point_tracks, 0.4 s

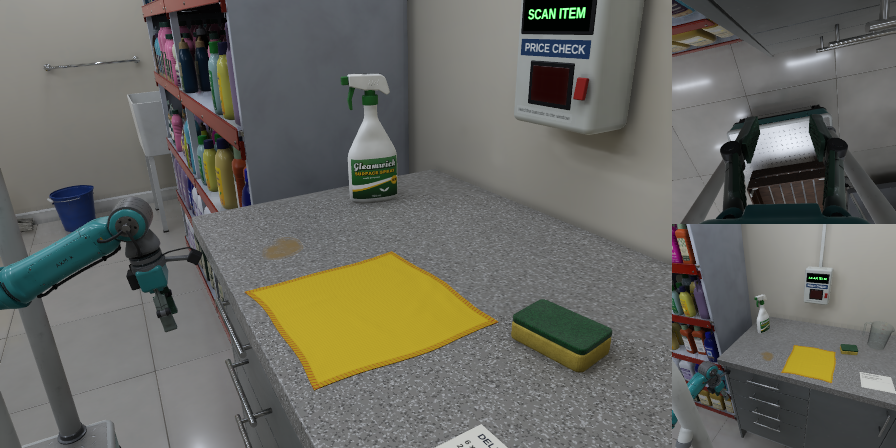R -355 199 1116, 20 89 40, 26 34 -90, 57. Camera 1298, -6 -92 -38
0: (149.8, 267.7, 1.068)
1: (169.6, 307.1, 1.151)
2: (168.6, 325.3, 1.081)

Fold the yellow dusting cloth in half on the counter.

0: (136.7, 263.8, 0.974)
1: (169.1, 308.1, 1.043)
2: (163.6, 322.1, 0.994)
